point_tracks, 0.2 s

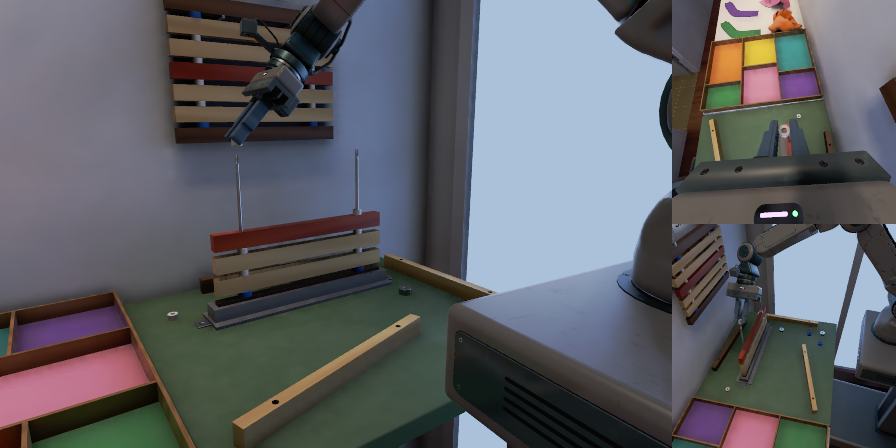R -158 -141 706, -56 81 -18, -52 -17 84, 15. Base. Camera 315, -1 -98 -21
0: (279.4, 77.9, 0.728)
1: (239.3, 134.5, 0.691)
2: (231.9, 134.4, 0.721)
base: (0.000, 0.000, 0.000)

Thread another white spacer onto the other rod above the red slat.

0: (279.0, 83.9, 0.731)
1: (238.4, 140.5, 0.697)
2: (231.9, 140.1, 0.723)
